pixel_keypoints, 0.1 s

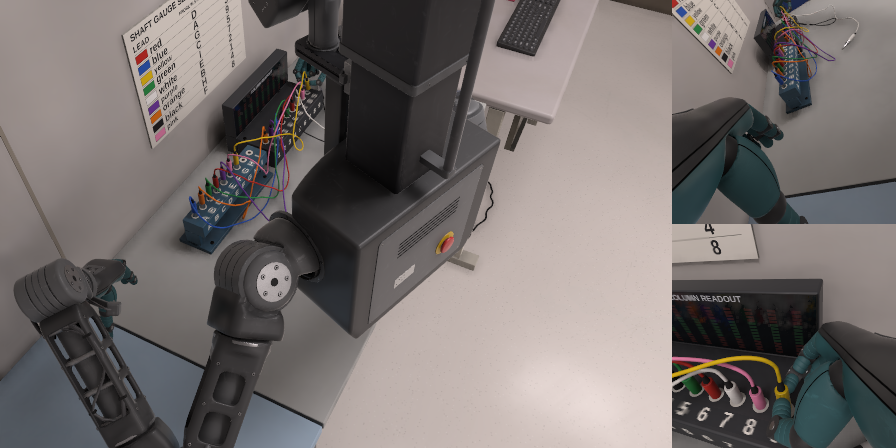R -83 -394 1744, -23 96 19, -91 -28 31, 2, tips 19 34 107, 18 57 108, 6 45 63, -10 43 56. L -382 145 1074, -3 66 75, -10 75 -66, 96, tips 15 12 123, 21 -106 124, 4 -106 125, -13 -107 122. Base. Camera 1148, 3 -65 -76

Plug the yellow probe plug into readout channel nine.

R480231500473295501468294499t501511494i502490494m500500500r500499501 L266559500
